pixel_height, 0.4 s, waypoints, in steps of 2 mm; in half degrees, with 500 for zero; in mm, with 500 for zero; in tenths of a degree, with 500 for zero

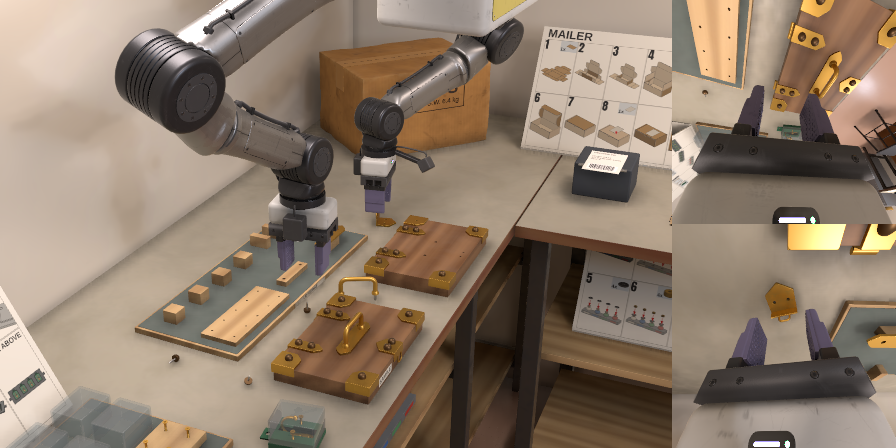R 78 799 1797, 0 100 -1, -24 -1 -97, 50. L -54 701 1348, 1 100 0, 95 0 -31, 46. Base. Camera 1648, 0 43 90, 100 1 0

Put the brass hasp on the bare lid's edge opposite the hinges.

R377214409500494500500 L304260473500500500500 B500500500
